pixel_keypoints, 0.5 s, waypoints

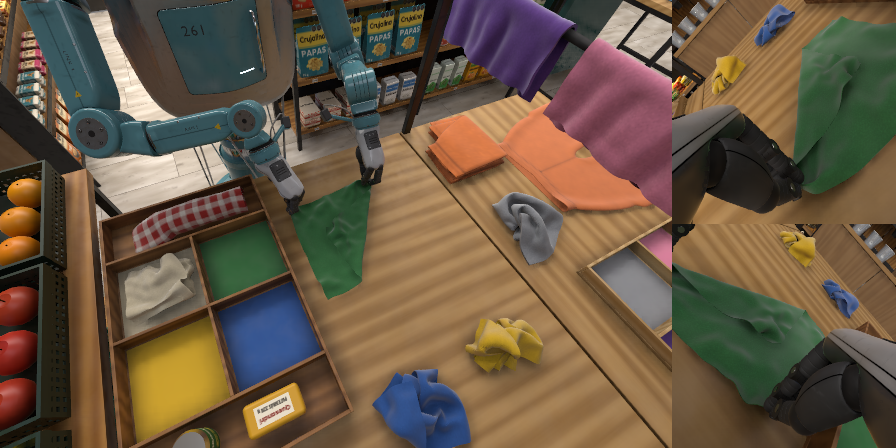R -105 -44 728, -4 53 85, 62 67 -39, 0, tips 12 44 123, 20 44 123, 4 46 125. L 77 -115 782, -4 54 84, -42 -78 47, 0, tips 12 -40 124, 21 -48 125, 5 -49 124. Base. Camera 1379, 4 -53 -85

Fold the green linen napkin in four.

R448426521451470518455478518t506521490i499487493m501491495 Lt507473488i497517492m500507496 B500500500
